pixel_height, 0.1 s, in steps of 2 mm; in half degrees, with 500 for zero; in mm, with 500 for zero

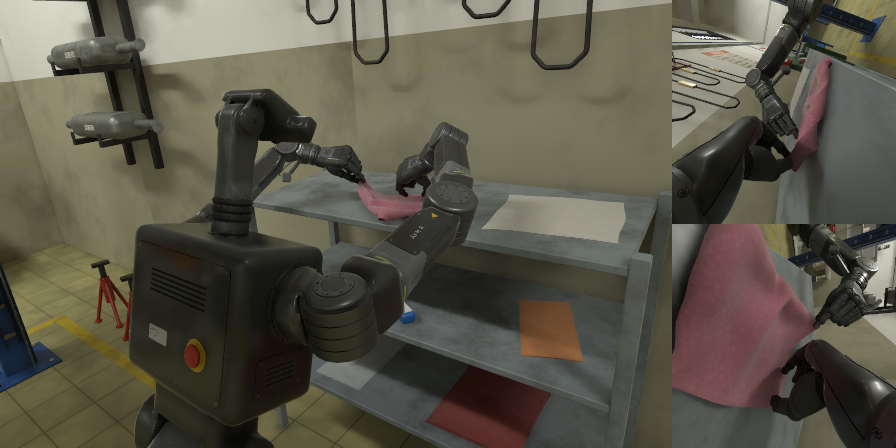R 184 376 1223, 20 80 57, -95 0 32, 21, tips 14 22 124, 14 73 125, 6 44 75, -10 40 66, -21 39 59. L 36 335 1263, 65 72 23, -68 41 61, 0, tips 14 -43 124, 16 -57 126, 7 -45 63, -10 -43 56, -22 -42 51. Camera 1289, -3 34 94, 100 9 0

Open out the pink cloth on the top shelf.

R413194454499500500494t502504500i501495500m500499500l499500500 L358179477t502488496i502513495m500500500r500500500l500500500
